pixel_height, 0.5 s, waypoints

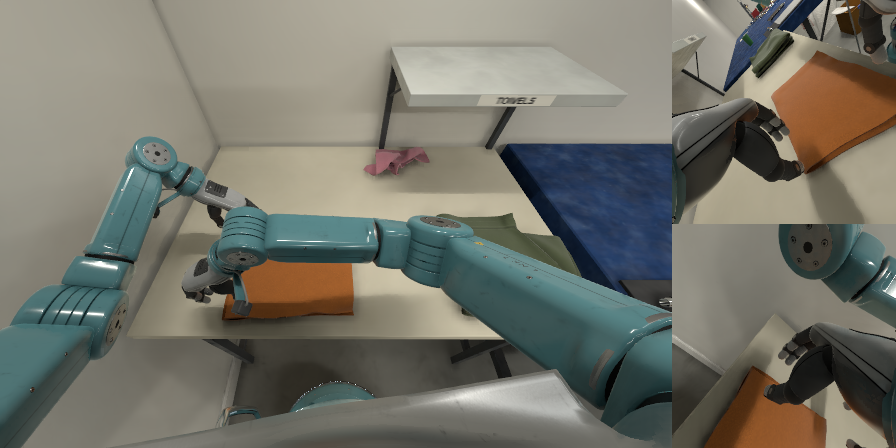R -234 476 183, 0 100 0, -100 0 3, 46, tips 15 16 124, 21 77 125, 4 78 125. L -237 472 360, 0 100 0, -100 0 -7, 46, tips 15 -16 124, 21 -77 125, 4 -78 125. Base. Head -8 52. Camera 559, 0 79 61, 100 0 0

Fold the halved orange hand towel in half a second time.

R230307019500499493501t500500500i500500500m500500500 L248242019500505488501t500500500i500500500m500500500 B500500500
